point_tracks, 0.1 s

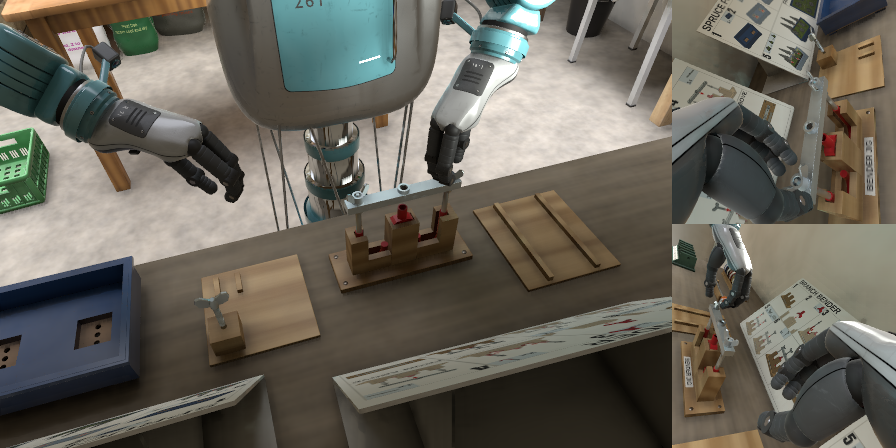R -136 -46 548, 41 55 73, 84 8 -54, 24, tips 15 28 124, 21 67 125, 4 66 125. L 148 -79 611, 6 69 72, 57 -62 54, 28, tips 15 -23 125, 21 -67 126, 4 -66 125. Base. Camera 565, -6 -69 -72
0: (146.9, 109.6, 0.461)
1: (206.1, 183.3, 0.560)
2: (232.6, 184.6, 0.537)
3: (0.015, 0.028, 0.124)
4: (0.021, 0.067, 0.125)
5: (0.004, 0.066, 0.125)
10: (460.4, 79.2, 0.524)
11: (456.0, 152.8, 0.624)
12: (439.8, 173.1, 0.598)
13: (0.015, -0.023, 0.125)
14: (0.021, -0.067, 0.126)
15: (0.004, -0.066, 0.125)
base: (0.000, 0.000, 0.000)

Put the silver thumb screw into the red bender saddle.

0: (147.0, 109.2, 0.461)
1: (206.2, 183.0, 0.560)
2: (232.7, 184.2, 0.536)
5: (0.004, 0.067, 0.125)
10: (462.6, 64.2, 0.512)
11: (457.3, 142.5, 0.610)
12: (441.9, 161.3, 0.586)
13: (0.015, -0.027, 0.125)
14: (0.021, -0.066, 0.126)
15: (0.004, -0.067, 0.125)
